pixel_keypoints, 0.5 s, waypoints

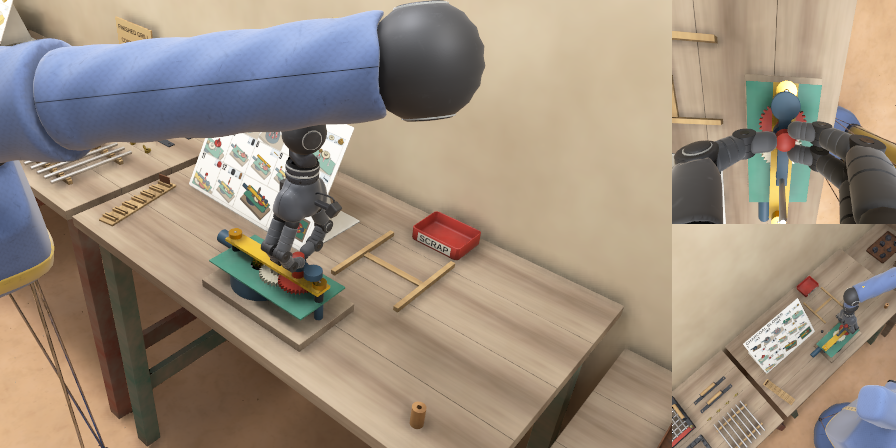R -71 68 1251, -6 85 53, -66 36 -66, 11, tips 0 -19 158, 15 13 160, -15 15 161. Base. Camera 889, 4 -83 -56

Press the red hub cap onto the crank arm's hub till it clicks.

R464474503466552500458558505t500510495i500491495m500489494 B500500500
